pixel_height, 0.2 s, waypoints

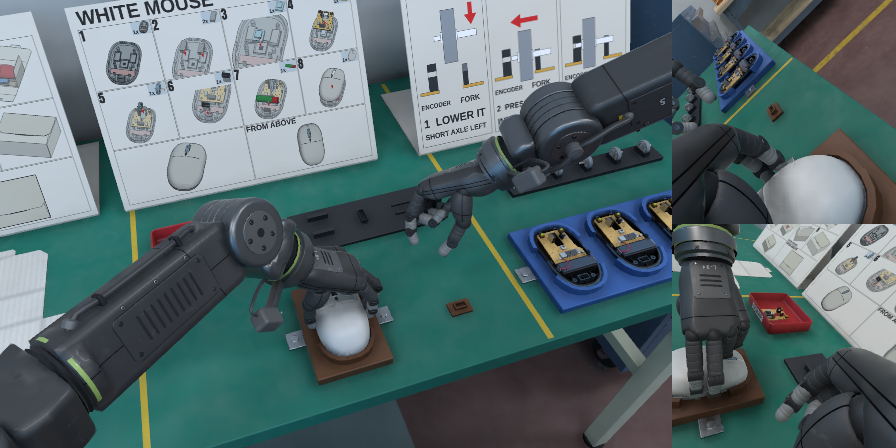R 102 504 425, -20 90 -38, -88 0 47, 15, tips 13 20 104, 13 59 105, 5 37 62, -8 33 56, -17 32 50. L -11 558 356, 0 100 0, -96 0 -29, 57, tips 12 -4 105, 20 -74 105, 5 -75 105, -8 -36 47, -19 -35 43. Camera 596, -2 74 67, 100 3 0

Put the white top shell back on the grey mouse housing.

R428241092500501500499t500500500i500499500m500500500l500500500 L339317030499500501486t504471495i499514500m499514498r500500500l501501500
